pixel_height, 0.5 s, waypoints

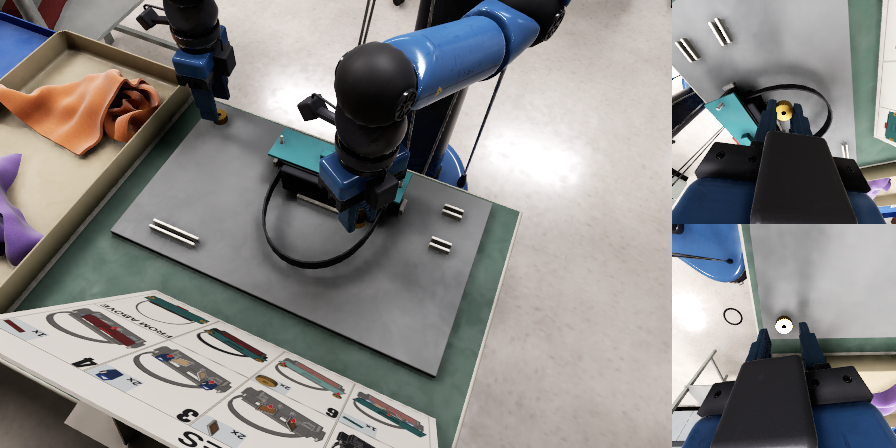R -189 579 579, 0 100 0, -25 0 -97, 42. L 43 527 328, -1 100 -1, -83 -1 -55, 22. Base. Camera 632, 2 86 51, 100 -3 0

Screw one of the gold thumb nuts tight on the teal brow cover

R214101053 L402181111499464501489 B500500500
